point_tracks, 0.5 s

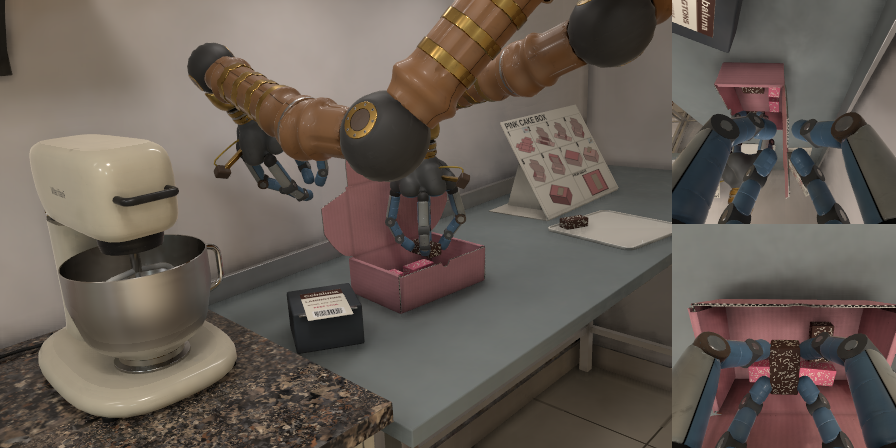R 187 37 1248, 9 96 28, -98 4 17, 47, tips 0 -33 179, 34 2 179, 1 33 178, -33 0 178. L -57 -77 1158, 53 65 54, -85 40 35, 32, tips 0 26 179, 25 0 179, 0 -26 179, -25 0 179. Base. Camera 1351, -8 -96 -27
0: (422.3, 184.7, 1.215)
1: (441.5, 240.4, 1.242)
2: (409.0, 241.6, 1.254)
3: (0.000, -0.033, 0.179)
4: (0.034, 0.002, 0.179)
5: (0.001, 0.033, 0.178)
6: (-0.033, 0.000, 0.178)
10: (268.6, 137.8, 1.093)
11: (294.2, 188.9, 1.167)
12: (316.6, 177.6, 1.149)
13: (0.000, 0.026, 0.179)
14: (0.025, 0.000, 0.179)
15: (0.000, -0.026, 0.179)
16: (-0.025, 0.000, 0.179)
base: (0.000, 0.000, 0.000)

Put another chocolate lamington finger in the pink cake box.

0: (423.4, 214.5, 1.230)
1: (438.1, 269.2, 1.259)
2: (413.3, 269.6, 1.267)
3: (0.000, -0.028, 0.177)
4: (0.027, -0.002, 0.177)
5: (0.000, 0.032, 0.178)
6: (-0.032, 0.001, 0.178)
10: (268.6, 137.6, 1.093)
11: (294.3, 188.8, 1.167)
12: (316.5, 177.4, 1.149)
14: (0.026, 0.000, 0.179)
15: (0.000, -0.025, 0.179)
16: (-0.026, 0.000, 0.179)
